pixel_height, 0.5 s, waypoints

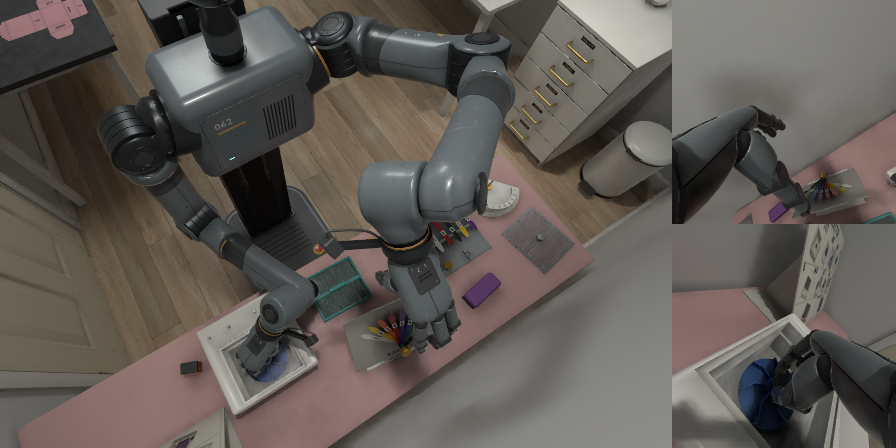R -146 986 50, 1 100 -1, -68 -1 -73, 9, tips 17 29 123, 25 63 125, 6 44 64, -14 43 57. L 120 582 101, 0 100 0, -54 0 84, 96, tips 17 13 122, 29 -106 123, 6 -107 125, -18 -107 121. Base. Camera 1043, 3 92 38, 100 -3 0

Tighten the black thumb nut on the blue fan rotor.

R263357057500500500504t500497500i500503501m500500501r500500500 L403307462 B500500500
